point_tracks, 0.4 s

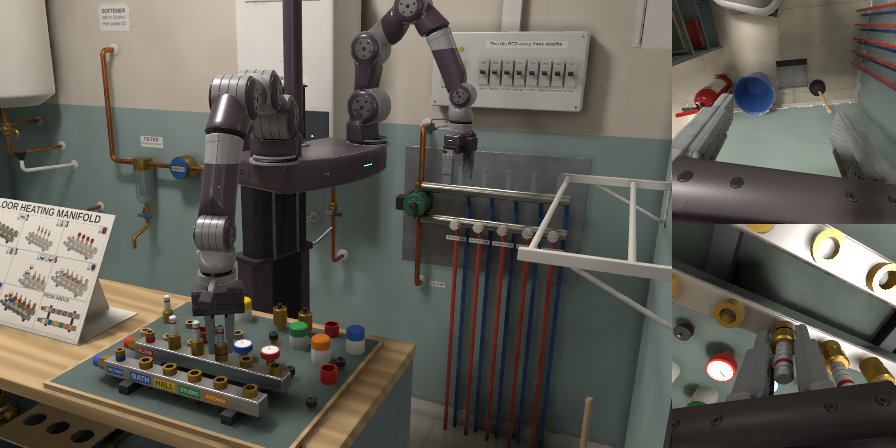R -220 232 1185, 0 96 28, -99 5 -17, 23. L 339 -130 1722, -1 96 28, 65 -21 73, 94. Base. Camera 1505, 0 -96 -28
0: (216.8, 285.6, 1.151)
1: (231.4, 343.1, 1.189)
2: (208.4, 344.9, 1.181)
10: (459.5, 133.2, 1.689)
11: (466.9, 173.3, 1.764)
12: (446.2, 179.6, 1.681)
base: (0.000, 0.000, 0.000)

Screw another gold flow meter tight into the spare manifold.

0: (216.0, 285.8, 1.151)
1: (233.8, 343.0, 1.189)
2: (204.4, 345.4, 1.180)
10: (459.3, 133.2, 1.688)
11: (466.7, 173.3, 1.763)
12: (445.9, 179.5, 1.680)
